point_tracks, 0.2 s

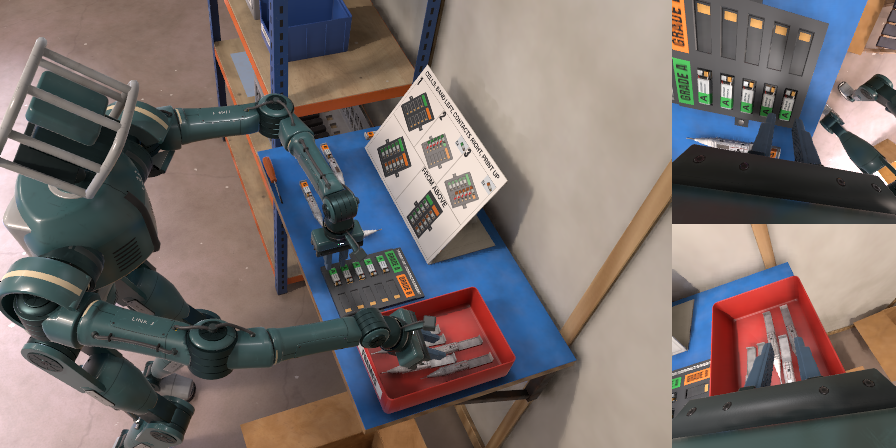R 210 258 1427, 69 29 66, 23 78 -59, 30. L -2 91 1610, -5 62 79, -94 23 -25, 24. Base. Camera 1378, 6 -62 -79
0: (398.8, 335.4, 1.348)
1: (431.2, 335.6, 1.442)
2: (438.7, 356.4, 1.413)
10: (336.9, 230.7, 1.516)
11: (325.2, 263.8, 1.605)
12: (342.9, 259.2, 1.616)
base: (0.000, 0.000, 0.000)

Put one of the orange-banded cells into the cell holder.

0: (398.9, 334.7, 1.345)
1: (431.2, 334.9, 1.439)
2: (438.8, 355.7, 1.410)
10: (336.4, 216.8, 1.538)
11: (324.7, 250.1, 1.627)
12: (342.1, 245.7, 1.638)
